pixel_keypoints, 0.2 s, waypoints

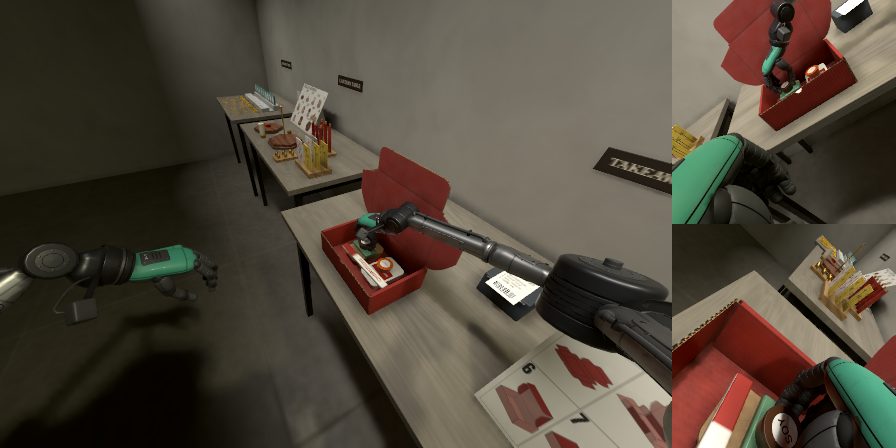R 93 58 761, -1 69 72, -48 -64 60, 37, tips 15 19 124, 21 72 125, 4 71 125, -12 65 121, -28 67 109. L -282 139 495, 12 69 71, -76 52 -38, 21, tips 15 -29 124, 21 -65 125, 4 -65 125, -13 -65 121, -27 -67 109. Base. Head -5 35. Camera 1365, 1 -78 -63

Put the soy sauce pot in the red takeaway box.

R532487505534538500522517508t500498500i500502500m500502500r500501500l500502500 L330545505356606504375588503t500500500i500500500m500500500r500500500l500500500 B500500500 E501500
